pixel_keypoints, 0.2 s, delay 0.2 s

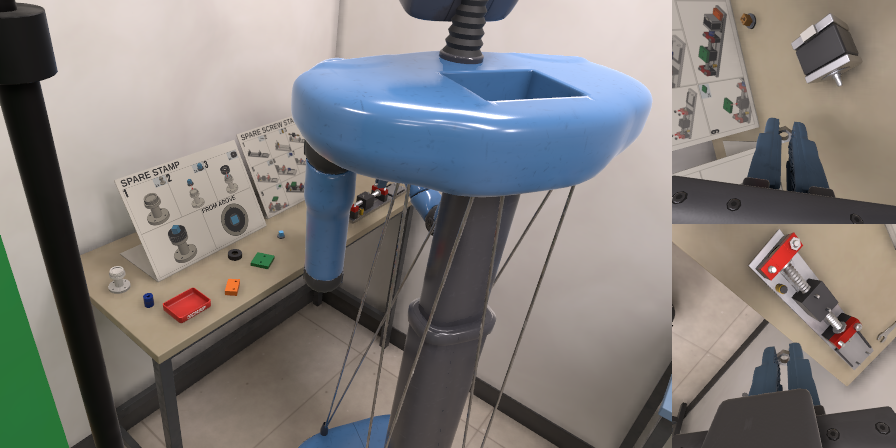R 150 -139 1700, -13 63 76, -24 -77 60, 12. L -76 -66 1609, -30 36 88, 26 92 -28, 12. Base. Camera 1782, 8 -85 -53

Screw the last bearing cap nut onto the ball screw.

R553389567549435557545430552 L509420561503463545500457545 B500500500
